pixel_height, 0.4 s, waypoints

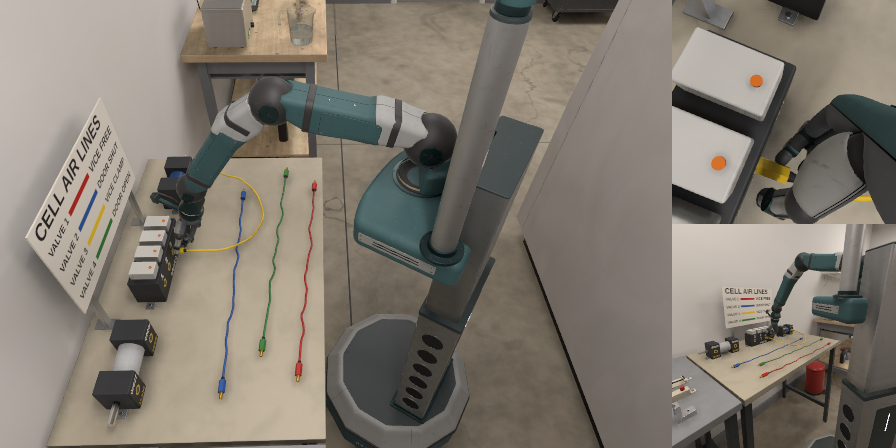R -434 1052 818, -36 75 -56, 8 62 78, 15, tips 14 26 124, 15 69 126, 6 43 72. Base. Camera 1107, 1 75 66, 100 -1 0

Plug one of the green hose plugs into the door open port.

R181244075501498501511t501492500i500506499m500500502
